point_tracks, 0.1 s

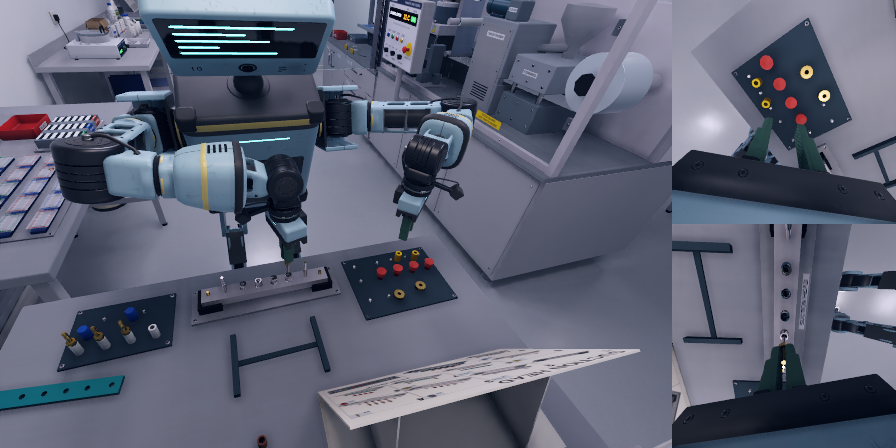R -113 73 741, -5 77 63, -53 -56 64, 7. L 174 16 794, -6 77 64, -46 55 -70, 32. Base. Camera 657, 6 -77 -63
0: (283.7, 213.5, 0.665)
1: (288.7, 258.1, 0.732)
2: (283.7, 251.0, 0.749)
10: (415.7, 189.0, 0.718)
11: (402.0, 235.5, 0.776)
12: (408.3, 223.8, 0.812)
base: (0.000, 0.000, 0.000)

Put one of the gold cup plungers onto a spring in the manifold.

0: (283.8, 214.4, 0.667)
1: (288.1, 258.0, 0.736)
2: (284.3, 252.5, 0.749)
10: (415.7, 189.0, 0.718)
11: (402.0, 235.5, 0.776)
12: (408.4, 223.8, 0.812)
